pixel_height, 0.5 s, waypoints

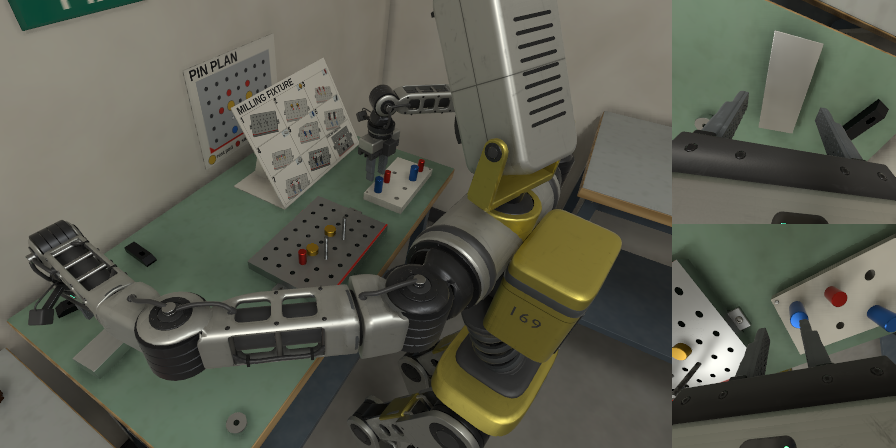R 125 641 912, 0 100 0, 71 0 71, 38. L -419 664 441, 0 100 0, -90 0 44, 83. Base. Camera 740, 2 67 74, 100 -2 0

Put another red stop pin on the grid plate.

R388163089501505500500 L107321075 B500500500
